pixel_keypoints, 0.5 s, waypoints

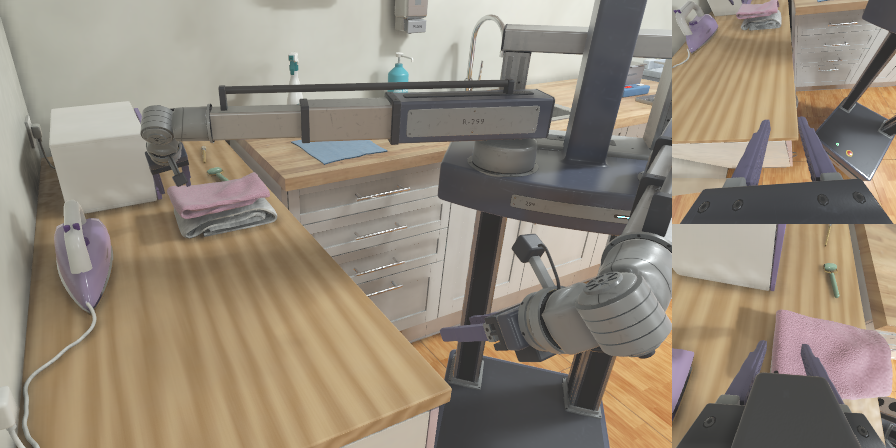R -384 -93 1197, -15 42 89, 90 -32 30, 50. L 171 139 673, -38 24 90, 88 -22 43, 40. Camera 1472, 0 -89 -47

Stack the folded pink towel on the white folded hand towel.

R329403534327466517355453516 L690644500643643500609664500
